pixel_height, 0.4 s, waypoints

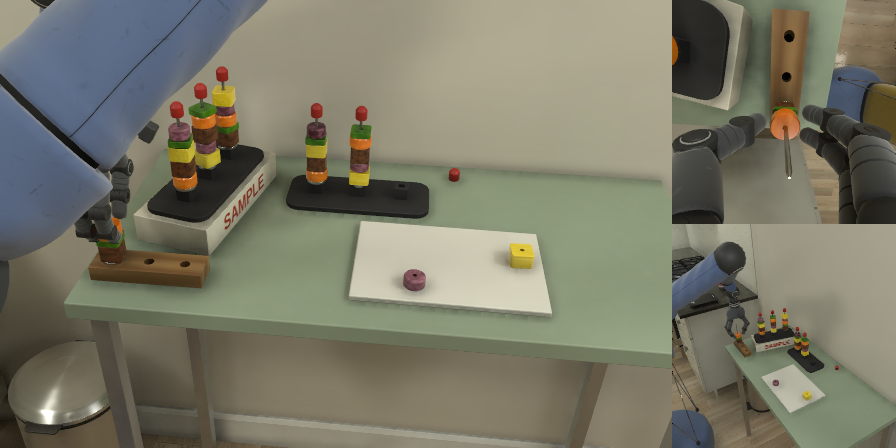R -320 578 874, -1 100 -2, -11 -2 -99, 41, tips 0 -33 176, 15 31 178, -15 31 178. Base. Camera 674, 1 56 83, 100 -1 0

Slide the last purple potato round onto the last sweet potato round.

R206217107500500500499t500500500i500500500m500500500 B500500500
